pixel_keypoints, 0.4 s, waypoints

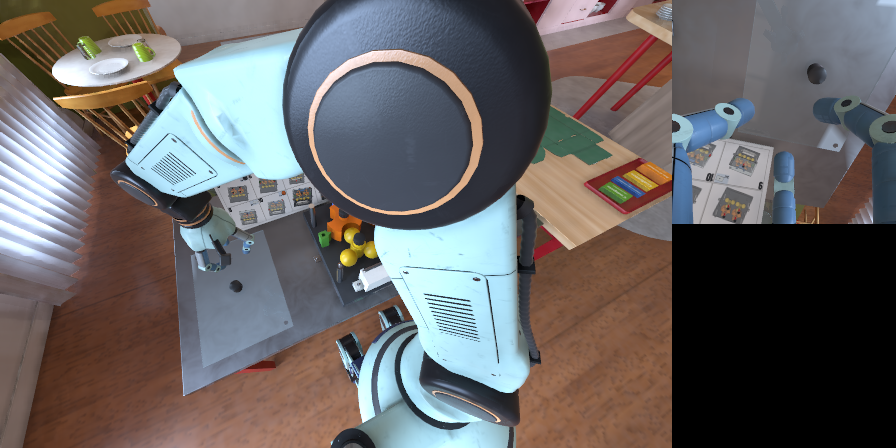R -249 64 527, 0 53 85, -99 12 -8, 51, tips 0 -34 146, 29 17 147, -29 17 147. Base. Camera 1489, 0 -53 -85

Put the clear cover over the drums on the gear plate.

R369499499t500500500i500500500m501499500 B498535500
